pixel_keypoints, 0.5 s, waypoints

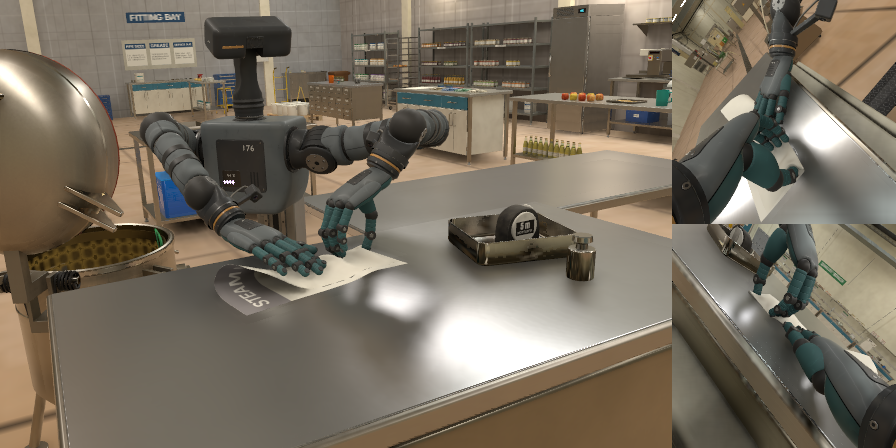R -93 107 1024, 31 95 6, 73 -19 -65, 30, tips 56 104 75, 27 143 98, 4 154 102, -17 145 97, -40 123 86. L 25 37 1030, 4 97 22, 93 -12 35, 40, tips 14 -19 124, 21 -74 125, 4 -74 125, -13 -75 122, -27 -77 109. Camera 1509, -4 -96 -28

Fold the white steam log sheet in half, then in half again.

R409467479422572480440568482t499500500i500503496m500496504r500500500l500500500 L511429500529531500500537501t501499501i500500500m500500500r500500500l500500500
